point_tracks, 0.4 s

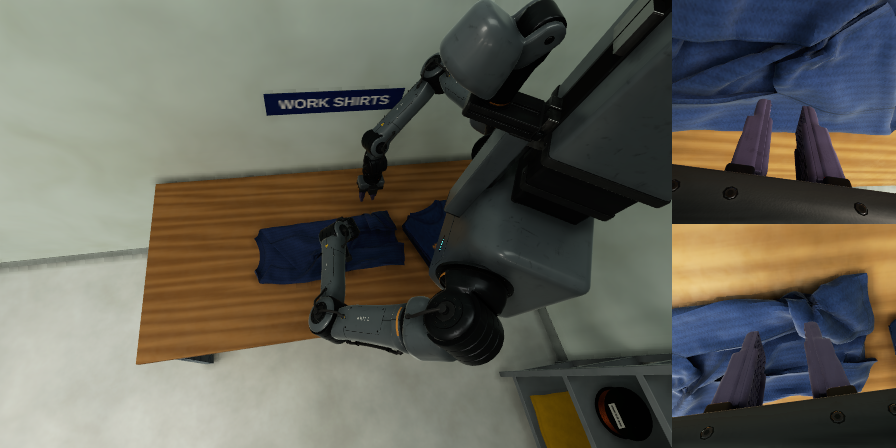R 126 -113 1301, -6 49 87, 98 -16 16, 36. L -24 65 1246, -30 22 93, -95 7 -32, 24. Base. Camera 1271, 8 -44 -89
0: (370.4, 177.7, 1.197)
1: (359.2, 196.6, 1.297)
2: (372.2, 194.6, 1.306)
10: (338.1, 233.8, 1.134)
11: (323.5, 240.0, 1.239)
12: (334.1, 239.0, 1.253)
base: (0.000, 0.000, 0.000)

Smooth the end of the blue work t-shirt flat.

0: (373.2, 178.5, 1.199)
1: (362.2, 197.2, 1.299)
2: (374.3, 195.4, 1.307)
10: (336.4, 233.2, 1.136)
11: (321.4, 239.5, 1.239)
12: (332.7, 238.4, 1.255)
